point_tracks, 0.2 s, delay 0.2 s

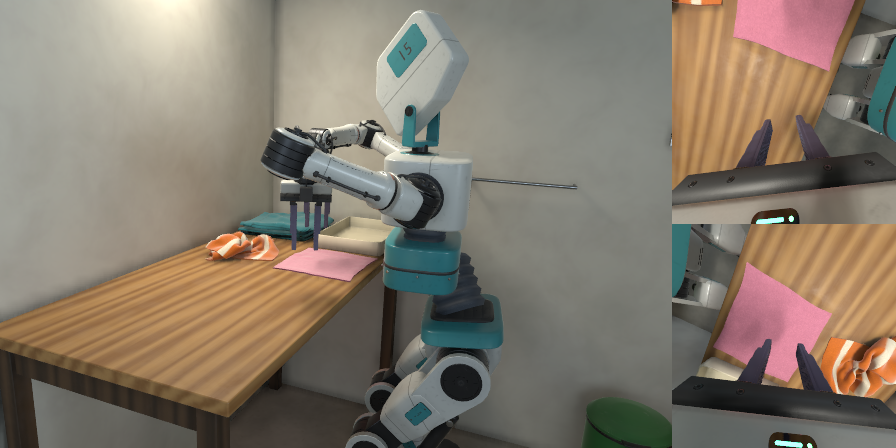R -60 -2 1565, -4 97 23, -100 -5 4, 46. L -81 54 1319, -4 97 23, 100 3 6, 45. Base. Camera 1290, 4 -97 -23
0: (316.8, 183.9, 1.537)
1: (326.2, 222.9, 1.563)
2: (304.9, 221.7, 1.566)
10: (305.0, 198.6, 1.292)
11: (316.3, 244.1, 1.321)
12: (291.5, 243.5, 1.317)
base: (0.000, 0.000, 0.000)

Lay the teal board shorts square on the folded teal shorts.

0: (317.0, 183.8, 1.538)
1: (326.3, 222.8, 1.565)
2: (305.0, 221.7, 1.567)
10: (305.3, 198.5, 1.293)
11: (316.5, 244.0, 1.323)
12: (291.7, 243.4, 1.319)
base: (0.000, 0.000, -0.182)
